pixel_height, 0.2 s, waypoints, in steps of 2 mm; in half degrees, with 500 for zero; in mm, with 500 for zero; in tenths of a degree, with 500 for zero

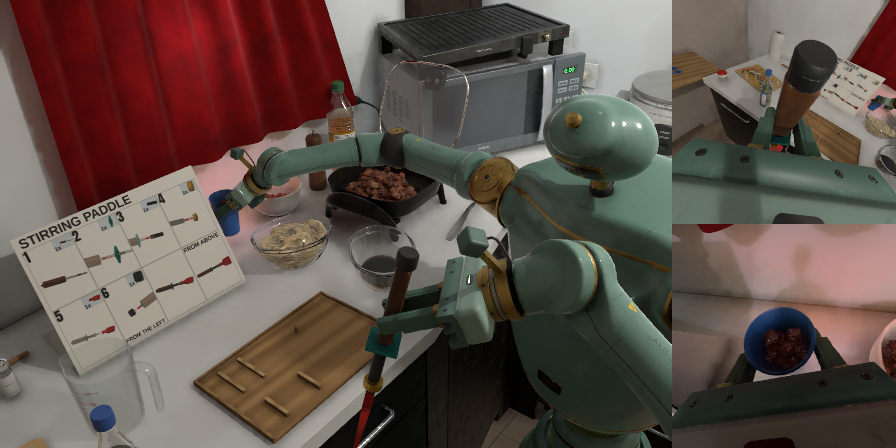R -348 793 1455, -74 62 26, 33 0 94, 67. L 26 500 622, -90 36 23, 25 0 97, 26. Base. Camera 1801, -4 51 86, 100 8 0

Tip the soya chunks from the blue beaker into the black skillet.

R236192519499534496490 L390314650500500500474 B500500500
